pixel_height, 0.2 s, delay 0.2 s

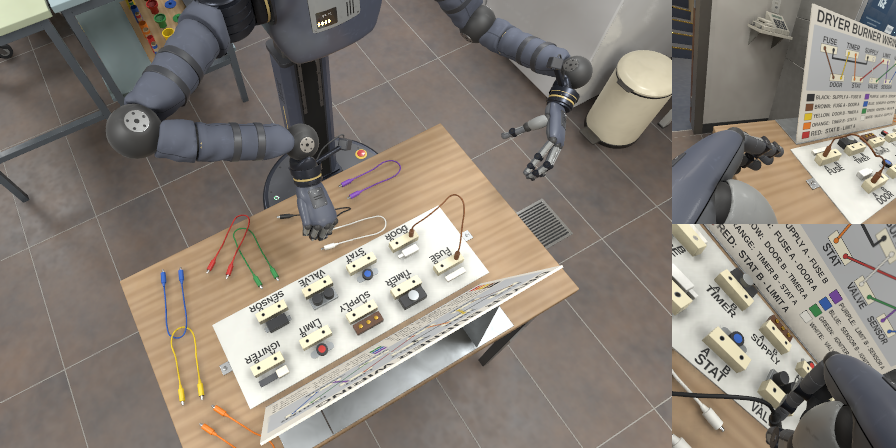R -83 1024 512, -21 97 -12, 50 0 -87, 0, tips 15 37 125, 16 59 127, 7 44 68, -10 41 60, -22 40 54. L 380 991 690, -76 59 -27, -27 9 96, 96, tips 15 12 123, 21 -106 124, 4 -106 125, -13 -107 122, -28 -104 102. Camera 1131, -4 89 46, 100 4 0

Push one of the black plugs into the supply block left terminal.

R331246113514501474501t501511496i502488496m500501498r500501498l501500499 L517152140
